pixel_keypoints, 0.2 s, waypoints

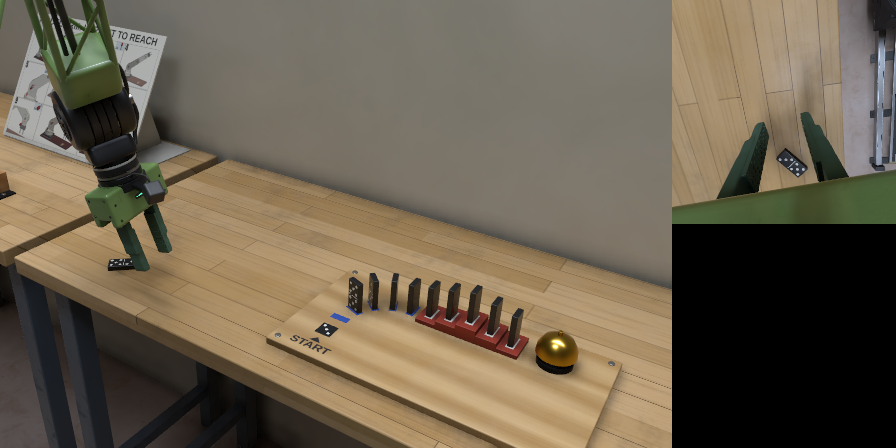R -278 55 1047, 23 87 44, -45 49 -74, 42. Base. Camera 579, 2 -89 -46

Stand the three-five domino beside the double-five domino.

R242455530302521529293553524
